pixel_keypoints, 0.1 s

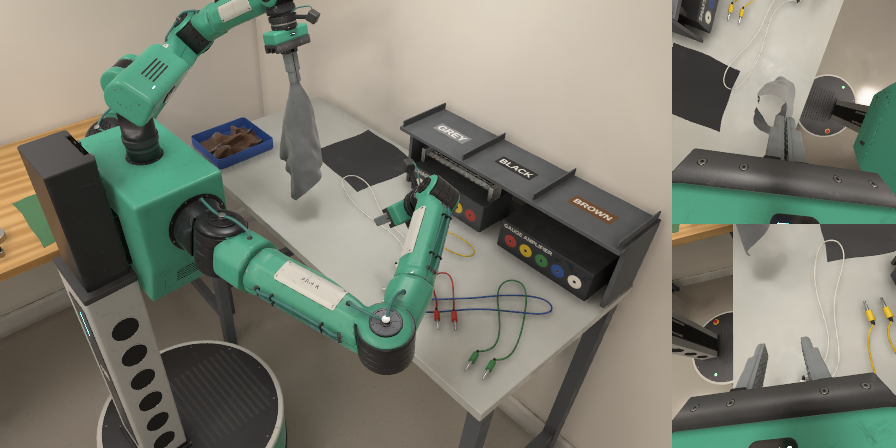R 126 -17 1423, -44 20 87, 79 -38 49, 43. L -104 -368 1461, 16 87 46, -67 44 -60, 2. Base. Camera 1891, 0 -77 -64

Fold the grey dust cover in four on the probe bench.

R575472505537493505556479504 L448207501456281502460279498 B500500500
